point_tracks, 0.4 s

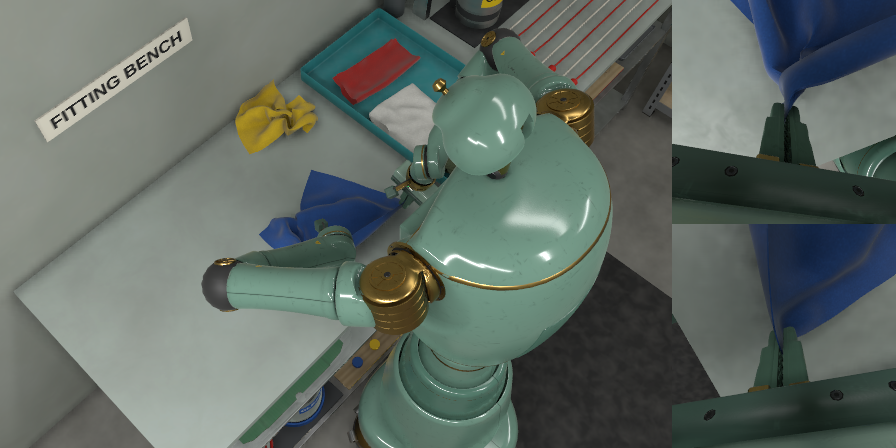R 174 -55 1773, -17 41 90, -71 -68 18, 2. L -27 129 1666, -13 38 92, 99 1 14, 3. Base. Camera 2330, 1 -49 -87
0: (417.5, 178.9, 1.666)
1: (407.4, 204.1, 1.771)
2: (401.0, 198.1, 1.775)
10: (329.7, 260.8, 1.556)
11: (328.3, 277.6, 1.667)
12: (318.6, 277.6, 1.664)
base: (0.000, 0.000, 0.000)

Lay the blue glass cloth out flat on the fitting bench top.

0: (421.3, 183.9, 1.668)
1: (411.0, 209.1, 1.773)
2: (404.1, 202.6, 1.777)
10: (333.6, 267.4, 1.559)
11: (332.4, 283.5, 1.671)
12: (321.9, 283.3, 1.667)
